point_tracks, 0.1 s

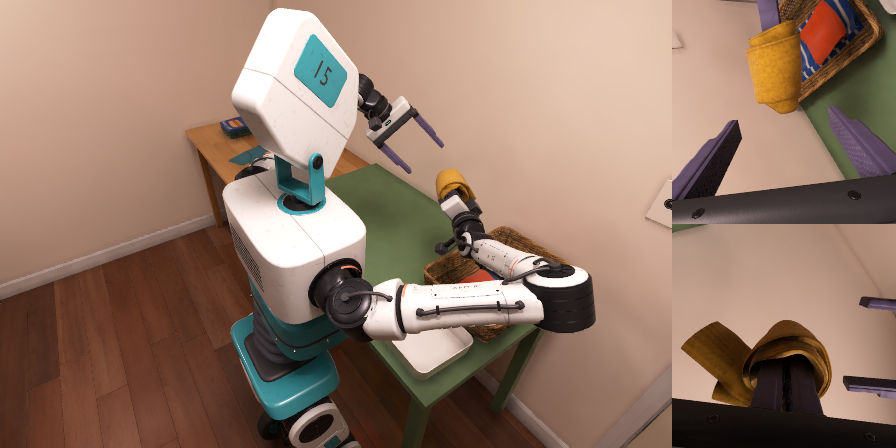R 314 -107 1051, 0 -60 80, -68 -58 -45, 4. L 240 -188 1039, 72 55 43, -70 57 44, 100. Base. Camera 944, -2 -79 -61
0: (458.7, 209.6, 0.955)
1: (449.6, 187.5, 1.056)
2: (444.9, 182.1, 1.045)
10: (393.8, 126.2, 0.988)
11: (405.1, 168.7, 1.066)
12: (439.8, 140.6, 1.013)
base: (0.000, 0.000, 0.000)

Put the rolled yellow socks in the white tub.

0: (458.7, 209.6, 0.955)
1: (449.3, 187.0, 1.055)
2: (445.3, 182.5, 1.046)
